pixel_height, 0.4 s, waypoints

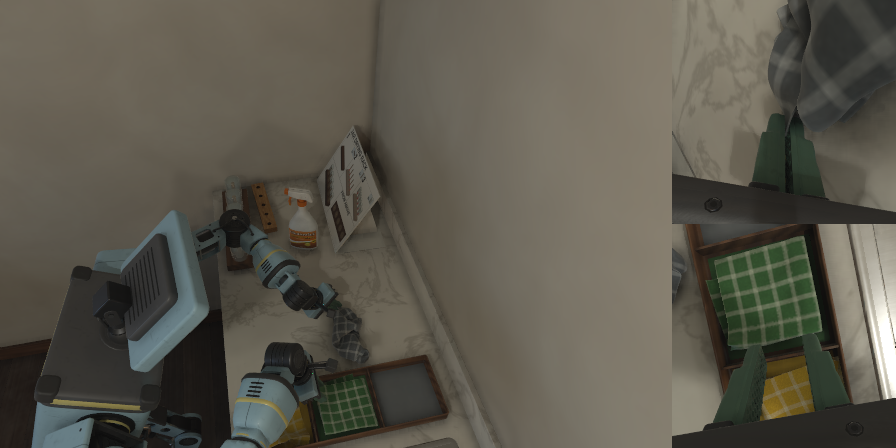R -31 1208 594, 36 93 8, 22 0 -97, 30. L 14 1364 970, 56 75 36, -63 67 -41, 2. Base. Camera 1396, 1 71 70, 100 -1 0

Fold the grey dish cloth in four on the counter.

R318386192501497497500 L335302046500500500498 B500500500
